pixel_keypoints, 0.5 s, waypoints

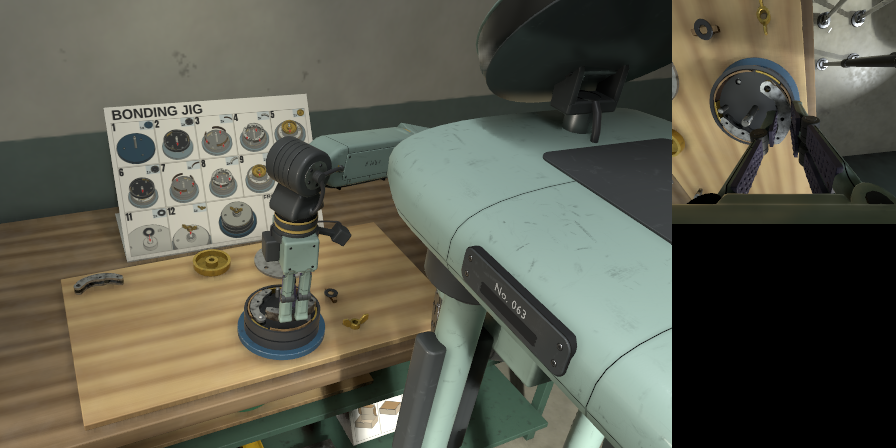R -71 129 972, -8 85 52, 30 52 -80, 16. Base. Camera 726, 8 -85 -52

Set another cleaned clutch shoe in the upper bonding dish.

R458531504453618498457629511 B500500500
